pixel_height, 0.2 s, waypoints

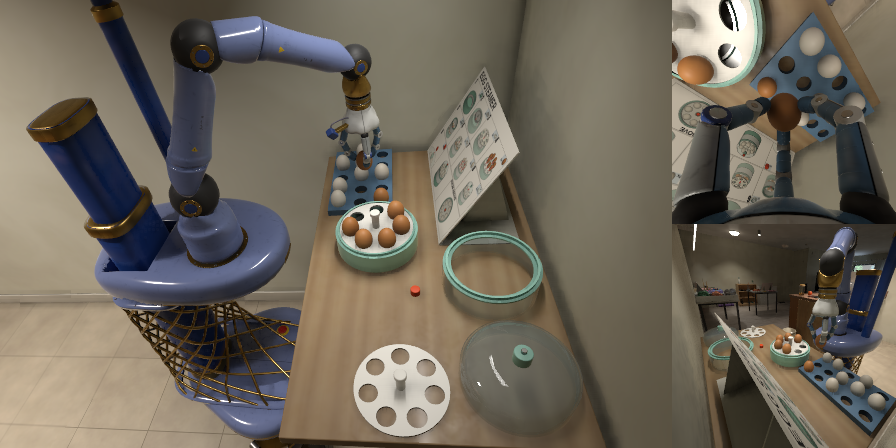R -10 614 924, -1 100 4, -18 -4 98, 36, tips 0 -26 146, 23 13 147, -23 13 147. Base. Camera 780, -9 67 74, 99 13 0

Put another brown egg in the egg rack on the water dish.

R356175167499489500486t500506498i492496497m509496496
